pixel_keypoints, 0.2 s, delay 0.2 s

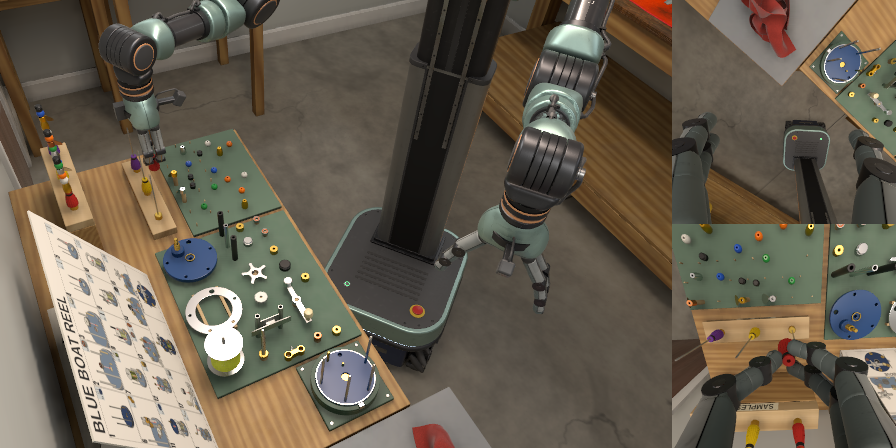R -365 -139 1191, -7 66 75, 48 68 -55, 3, tips 0 -9 146, 12 11 147, -12 10 147. L 225 83 878, -7 66 75, -92 -34 21, 126, tips 0 75 145, 12 -74 147, -12 -74 147. Base. Camera 1007, 7 -66 -75

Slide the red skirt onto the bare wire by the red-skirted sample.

R299329488308398487311406490t500507497i500494498m500495498 L677503500605557500702610500 B500500500
